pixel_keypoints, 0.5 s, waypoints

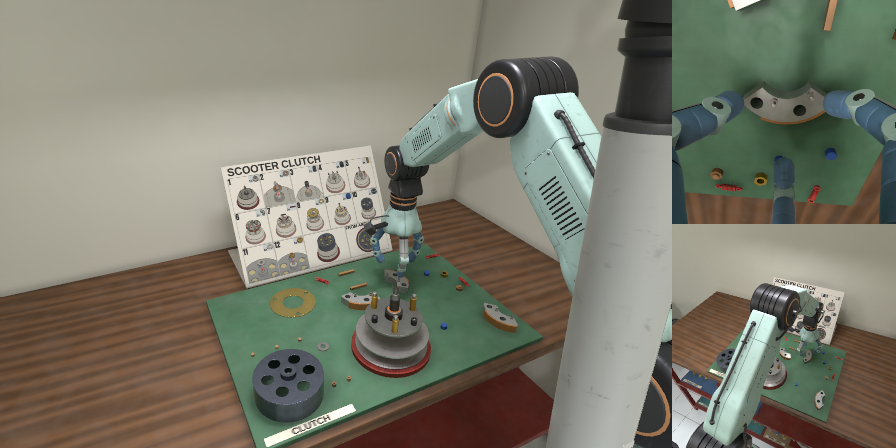R 147 90 1040, -1 88 47, -4 -47 88, 66, tips 0 -41 147, 36 20 147, -35 20 146. Base. Camera 654, 1 -88 -48

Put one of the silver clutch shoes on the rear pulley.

R561515523560593526555564518t500500500i500500500m500500500 B500500500
